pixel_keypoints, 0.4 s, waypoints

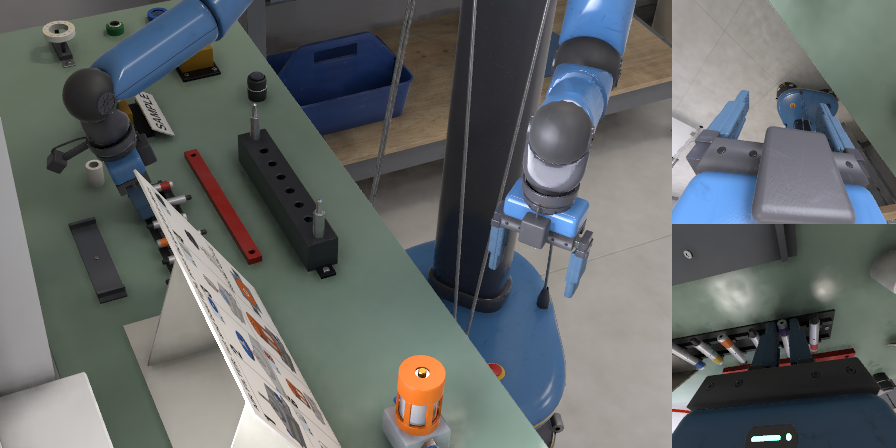R -292 -30 1708, 21 66 72, -40 -61 69, 18. L 259 61 1464, -2 76 65, -87 -33 35, 94. Base. Camera 1980, 2 -76 -65

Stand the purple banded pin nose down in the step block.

R281388501311478504308465497 L709463500 B500500500
